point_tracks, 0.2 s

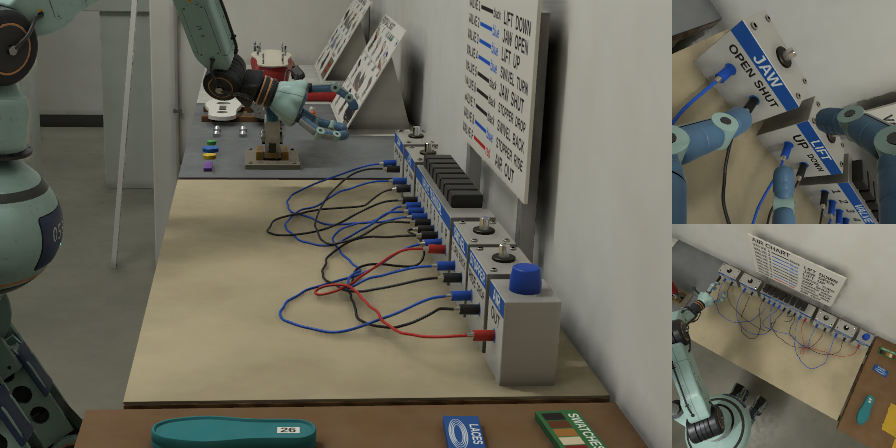R 17 -202 2213, 93 34 15, 22 -18 -96, 54, tips 0 -36 147, 30 18 147, -30 17 147. Base. Camera 1344, 2 -96 -28
0: (286.7, 99.1, 2.195)
1: (339.1, 126.0, 2.249)
2: (347.7, 115.8, 2.178)
3: (0.000, -0.036, 0.147)
4: (0.030, 0.018, 0.147)
5: (-0.030, 0.017, 0.147)
base: (0.000, 0.000, 0.000)

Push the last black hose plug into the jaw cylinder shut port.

0: (273.2, 79.5, 2.188)
1: (324.0, 112.5, 2.240)
2: (332.2, 101.5, 2.163)
3: (0.000, -0.038, 0.147)
4: (0.033, 0.019, 0.147)
5: (-0.033, 0.019, 0.146)
